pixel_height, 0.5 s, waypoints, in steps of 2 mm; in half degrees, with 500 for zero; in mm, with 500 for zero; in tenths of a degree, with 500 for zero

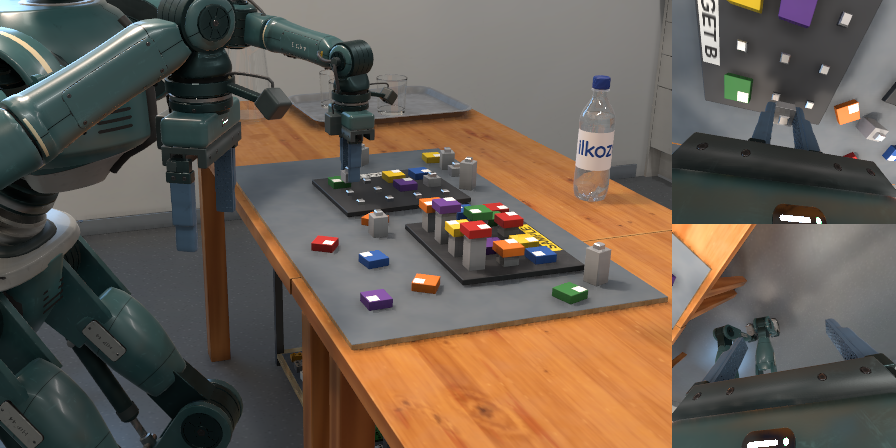R -136 334 908, 0 100 0, -21 0 -98, 110. L 26 500 1601, 0 100 0, 36 0 -93, 25. Base. Camera 1308, 0 35 94, 100 0 0

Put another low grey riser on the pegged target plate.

R207218487 L349175398500502500492 B500500500
